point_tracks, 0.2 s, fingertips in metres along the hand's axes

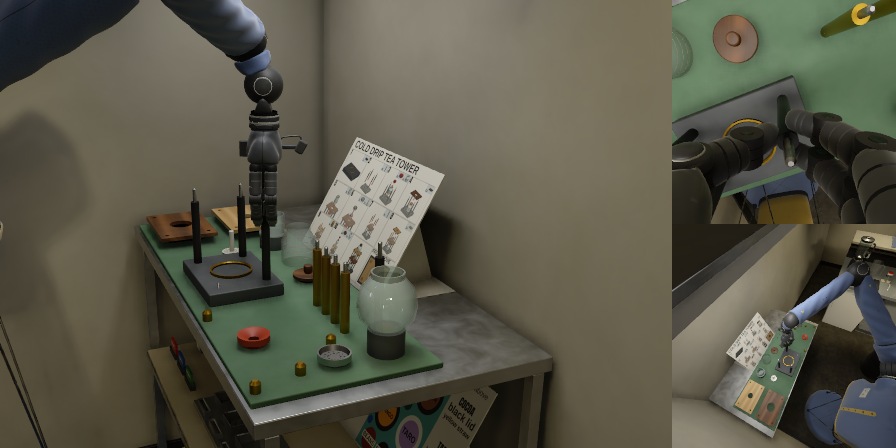R -144 -18 1561, -1 96 27, 1 27 -96, 3, tips 0 -15 176, 15 10 178, -15 10 178. Base. Camera 643, 1 -95 -31
0: (263.7, 156.1, 1.529)
1: (264.8, 212.6, 1.572)
2: (264.0, 215.4, 1.550)
3 thumb: (0.000, -0.015, 0.176)
4 index: (0.015, 0.010, 0.178)
5 middle: (-0.015, 0.010, 0.178)
base: (0.000, 0.000, 0.000)

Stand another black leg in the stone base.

0: (264.5, 156.3, 1.529)
1: (266.2, 213.1, 1.570)
2: (263.9, 215.5, 1.551)
3 thumb: (0.000, -0.003, 0.171)
4 index: (0.015, 0.002, 0.174)
5 middle: (-0.015, 0.000, 0.174)
